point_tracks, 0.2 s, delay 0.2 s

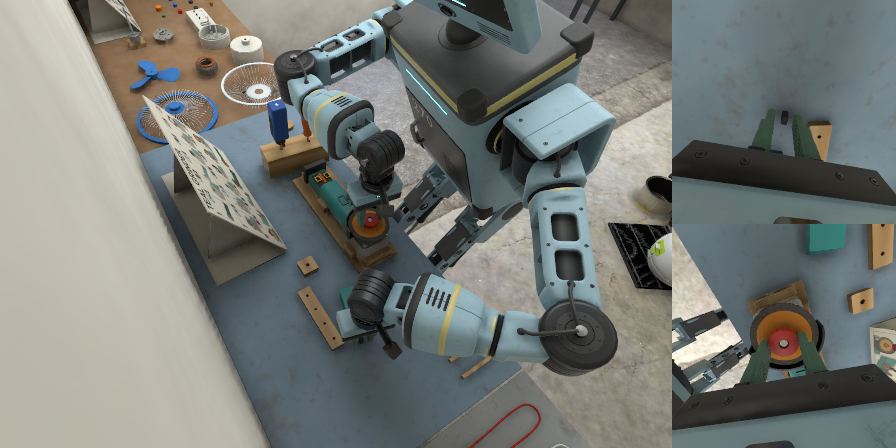R 80 -14 924, -3 59 81, -91 31 -26, 39. L 57 248 858, -3 60 80, -96 21 -19, 25. Base. Camera 861, 3 -59 -81
0: (374.6, 182.6, 0.827)
1: (380.1, 213.0, 0.932)
2: (357.8, 220.7, 0.917)
10: (366.2, 313.9, 0.762)
11: (351.4, 339.2, 0.854)
12: (370.9, 333.7, 0.863)
base: (0.000, 0.000, 0.000)

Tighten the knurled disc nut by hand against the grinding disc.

0: (374.5, 182.4, 0.828)
1: (380.8, 219.1, 0.921)
2: (357.5, 214.5, 0.928)
10: (366.2, 314.0, 0.762)
11: (351.4, 339.3, 0.854)
12: (370.8, 333.7, 0.863)
